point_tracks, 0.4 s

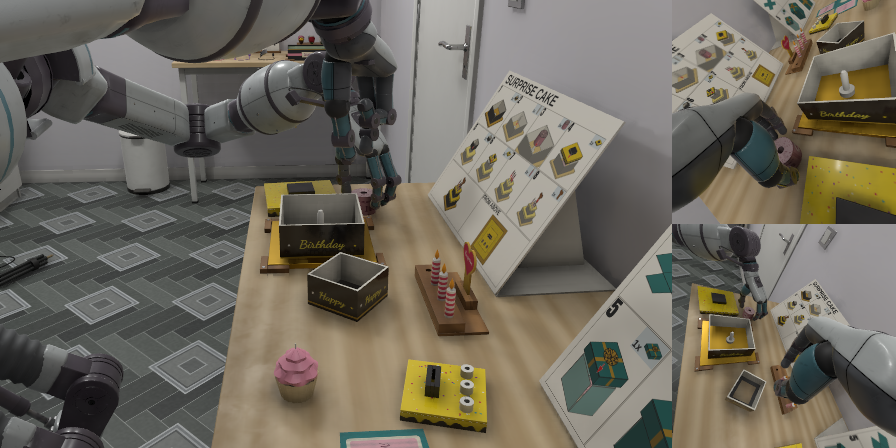R 29 -103 767, 0 92 40, 56 -33 76, 13, tips 21 35 153, 23 82 155, 9 54 93. L 52 -62 1179, 0 91 41, -69 -29 66, 66, tips 22 -15 153, 30 -102 155, 6 -101 155. Base. Camera 1239, 0 -92 -40
0: (358.9, 48.3, 0.719)
1: (350.4, 146.7, 0.754)
2: (363.6, 141.0, 0.779)
3: (0.021, 0.035, 0.153)
4: (0.023, 0.082, 0.155)
5: (0.009, 0.054, 0.093)
10: (362.1, 133.3, 1.131)
11: (346.0, 186.5, 1.208)
12: (377.0, 197.6, 1.151)
13: (0.022, -0.015, 0.153)
14: (0.030, -0.102, 0.155)
15: (0.006, -0.101, 0.155)
base: (0.000, 0.000, 0.000)

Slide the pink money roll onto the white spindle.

0: (358.9, 48.4, 0.719)
1: (350.4, 146.9, 0.755)
2: (363.7, 141.1, 0.779)
3: (0.022, 0.035, 0.153)
4: (0.023, 0.081, 0.155)
5: (0.008, 0.054, 0.093)
10: (362.1, 133.3, 1.131)
11: (348.5, 187.3, 1.203)
12: (374.4, 196.6, 1.155)
13: (0.021, -0.021, 0.153)
14: (0.030, -0.094, 0.155)
15: (0.006, -0.093, 0.155)
